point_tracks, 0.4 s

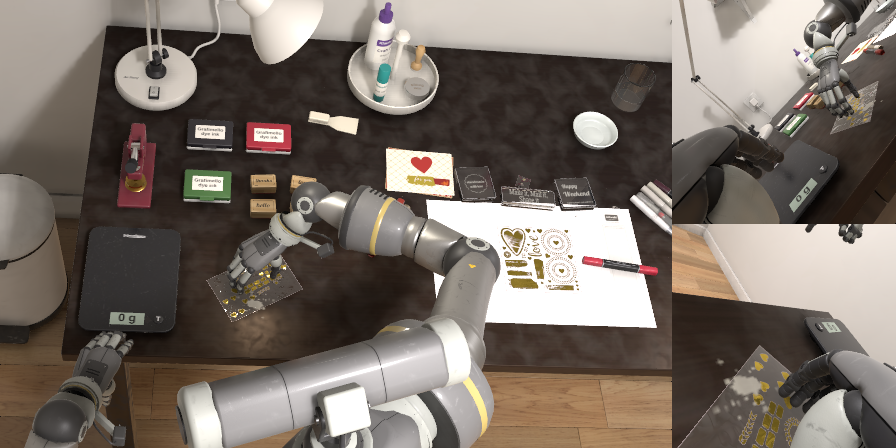R -148 107 1836, -17 59 79, -84 33 -43, 59, tips 13 4 104, 18 75 105, 3 76 105, -10 76 102, -23 76 92. L -354 238 1583, -2 22 97, -29 93 -22, 81, tips 13 10 103, 18 -89 104, 3 -89 105, -11 -90 102, -24 -88 86. Camera 2360, 12 -56 -82
0: (263.0, 242.9, 1.742)
1: (274.0, 272.6, 1.853)
2: (236.9, 287.6, 1.819)
3: (0.013, 0.004, 0.104)
4: (0.018, 0.075, 0.105)
5: (0.003, 0.076, 0.105)
6: (-0.010, 0.076, 0.102)
7: (-0.023, 0.076, 0.092)
10: (99.3, 364.2, 1.466)
11: (104.7, 400.9, 1.572)
12: (125.7, 340.6, 1.594)
13: (0.013, 0.010, 0.103)
14: (0.018, -0.089, 0.104)
15: (0.003, -0.089, 0.105)
16: (-0.011, -0.090, 0.102)
17: (-0.024, -0.088, 0.086)

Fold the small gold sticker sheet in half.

0: (259.1, 247.6, 1.746)
1: (275.1, 274.6, 1.859)
2: (235.7, 291.9, 1.827)
3: (0.013, 0.000, 0.105)
6: (-0.010, 0.075, 0.102)
7: (-0.023, 0.077, 0.092)
10: (99.3, 364.0, 1.466)
11: (104.8, 400.7, 1.572)
12: (125.8, 340.4, 1.594)
